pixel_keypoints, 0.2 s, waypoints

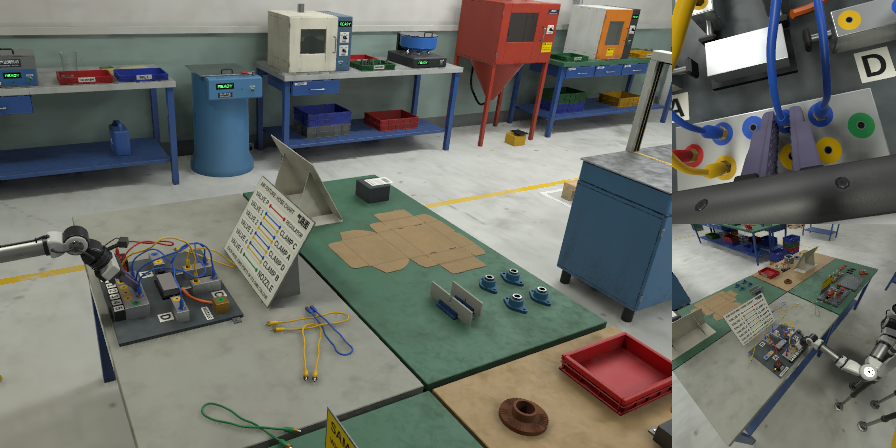R -601 179 1725, 50 60 62, 48 40 -78, 12. Base. Camera 1003, 5 -90 -43

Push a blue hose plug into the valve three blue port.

R270558502299590499300595505 B500500500
